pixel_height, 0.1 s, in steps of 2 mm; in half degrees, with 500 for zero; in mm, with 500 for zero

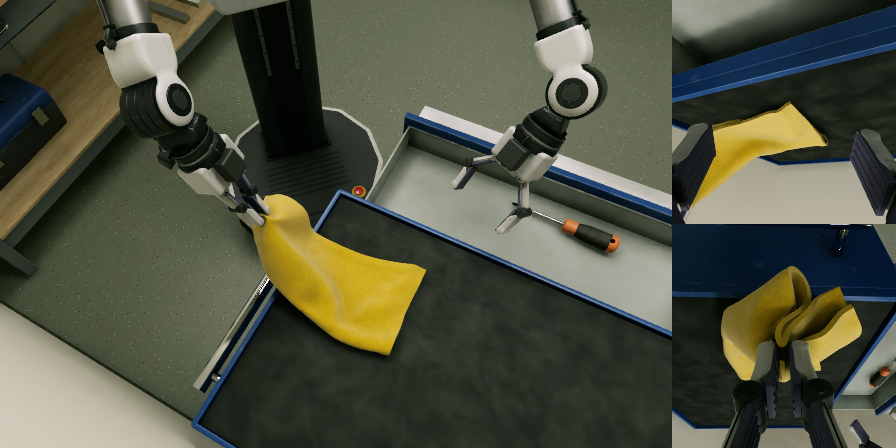R -157 674 394, 40 90 -18, 40 0 92, 7. L 189 720 418, -50 79 -36, 58 -1 -82, 89. Camera 1766, -5 88 48, 100 5 0

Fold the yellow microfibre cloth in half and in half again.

R255211546500500500499 L470215521504491497486
